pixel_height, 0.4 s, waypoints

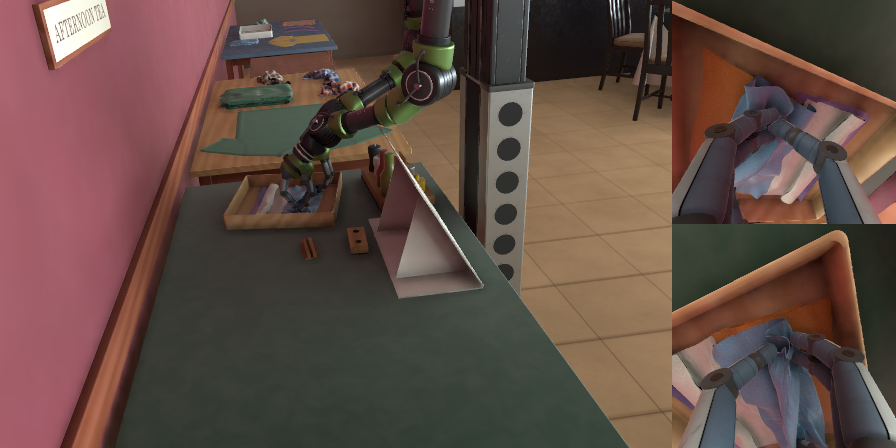R -108 713 1806, -2 100 1, 93 2 -37, 15, tips 0 -17 146, 12 15 147, -12 16 147. L -167 698 1637, -17 98 8, -97 -15 -21, 0, tips 0 -3 143, 12 -14 147, -12 -15 144. Base. Camera 743, -3 42 90, 100 7 0

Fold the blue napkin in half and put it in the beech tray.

R315185028500501502499t500500500i500500500m500500500 Lt500488492i500516494m500507498
